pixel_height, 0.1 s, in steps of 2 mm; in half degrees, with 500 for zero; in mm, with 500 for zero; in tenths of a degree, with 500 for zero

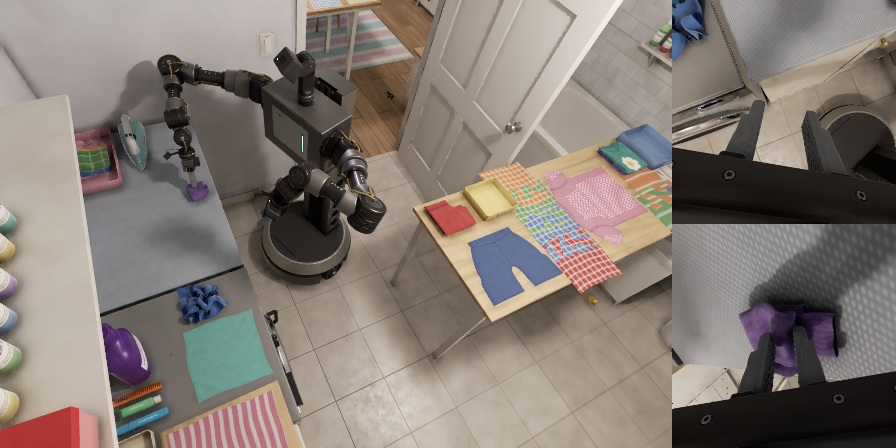R -506 1353 1095, 14 86 -50, -23 52 82, 20. L -163 1168 801, -50 87 -1, 14 9 99, 38. Base. Camera 2238, 8 83 56, 100 -9 0

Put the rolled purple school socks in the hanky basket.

R192180446500500500500 L261217535 B500500500
